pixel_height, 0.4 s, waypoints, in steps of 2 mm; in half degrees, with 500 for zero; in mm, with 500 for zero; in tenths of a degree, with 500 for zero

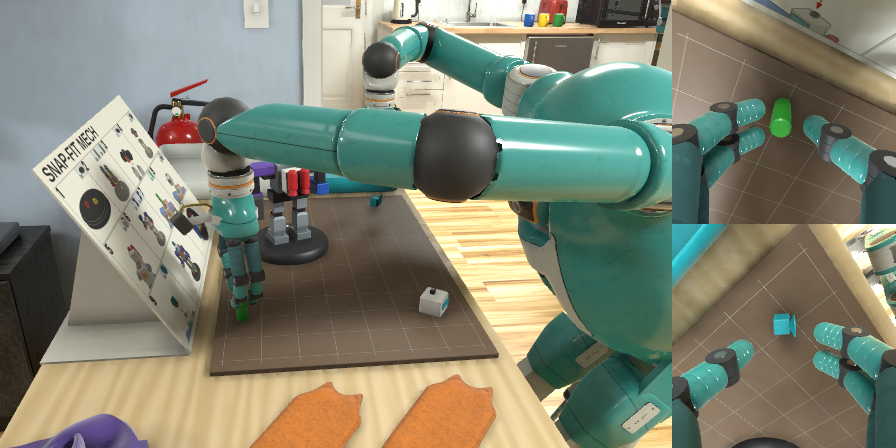R 90 393 1143, 0 100 0, 86 0 -51, 44, tips 0 -31 146, 12 30 146, -12 30 146. L -134 415 703, 1 100 -3, -47 3 88, 28, tips 0 23 146, 12 -22 146, -12 -22 147. Base. Camera 1302, 0 41 91, 100 -1 0

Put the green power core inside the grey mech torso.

R376177451500499500501t500500500i500500500m500500500 L238290442500500500499t500500499i500500501m500500500
